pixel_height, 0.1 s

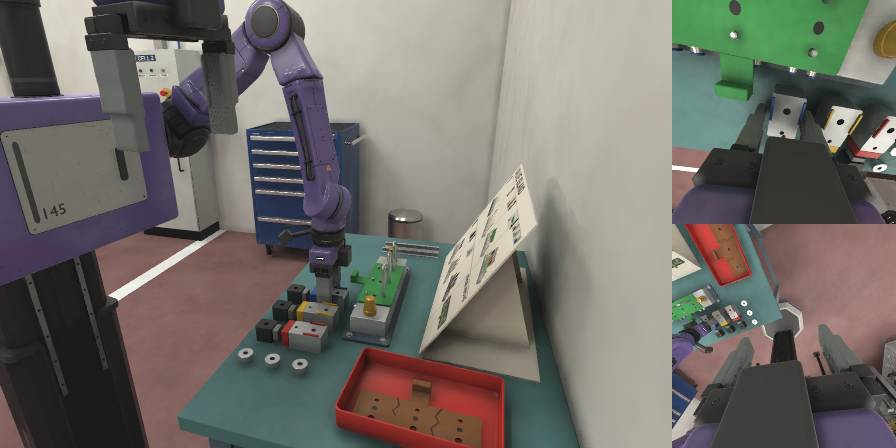R -138 43 369, 0 100 0, -47 0 -88, 94. L -21 443 752, 0 100 0, -30 0 -95, 50. Base. Camera 468, -1 35 94, 100 2 0

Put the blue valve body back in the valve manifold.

R182127424 L329294026500500500493 B500500500
